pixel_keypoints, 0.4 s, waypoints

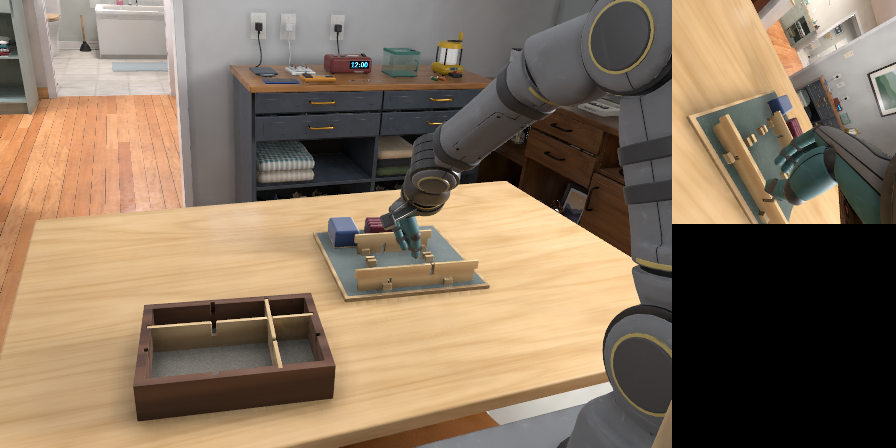R 120 38 906, 20 84 51, -34 -43 84, 18, tips 13 24 104, 17 55 105, 4 55 105. Base. Camera 503, 6 -90 -43

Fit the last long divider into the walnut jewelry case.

R566438514584543509574524514t500500499i500500500m500500500 B500500500
